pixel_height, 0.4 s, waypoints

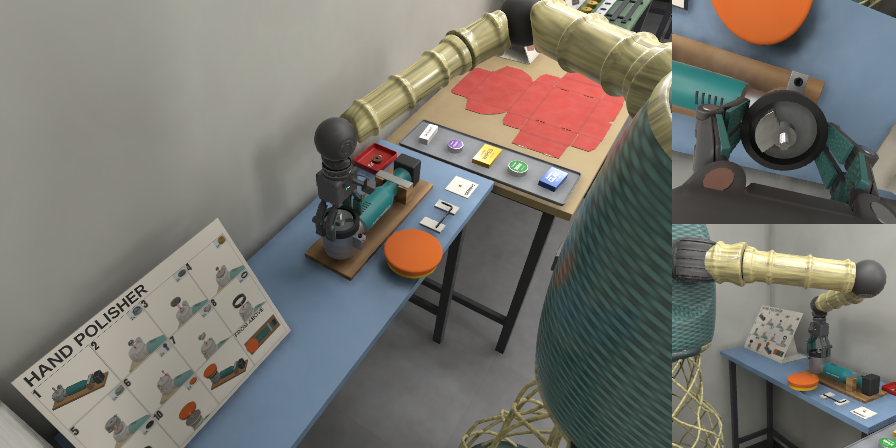R -25 815 827, 0 100 0, -59 -1 -80, 91. Base. Camera 929, -3 71 71, 100 4 0

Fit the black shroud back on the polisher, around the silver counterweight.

R339220113500500499519 B500500500
